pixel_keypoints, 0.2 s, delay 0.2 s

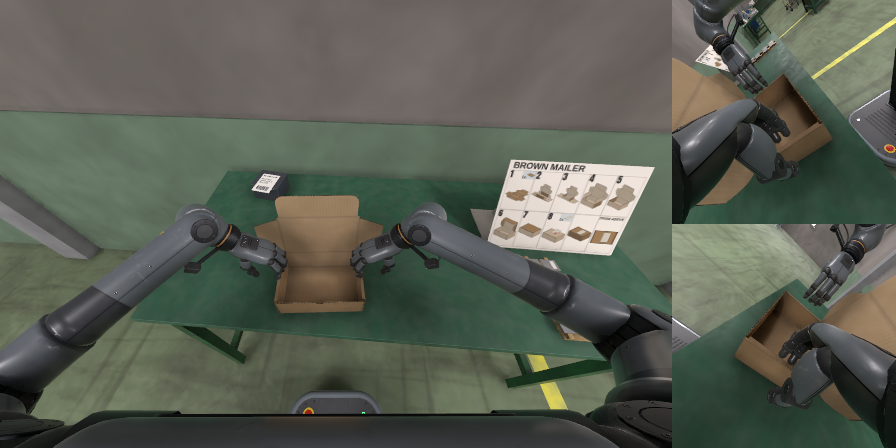R 102 133 636, 0 66 75, -100 2 -2, 50, tips 17 14 124, 27 80 124, 6 80 124, -16 80 121. L -189 133 609, 0 66 75, -100 2 -2, 40, tips 16 -18 124, 26 -75 125, 6 -75 124, -15 -75 121. Base. Head 0 49. Camera 667, 0 -66 -75

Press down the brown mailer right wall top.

R541535512548570510520571510t500499499i500500500m500500500r500500499 L418533500417572500442571500t500500500i500500500m500499501r500501500 B500500500 E499500
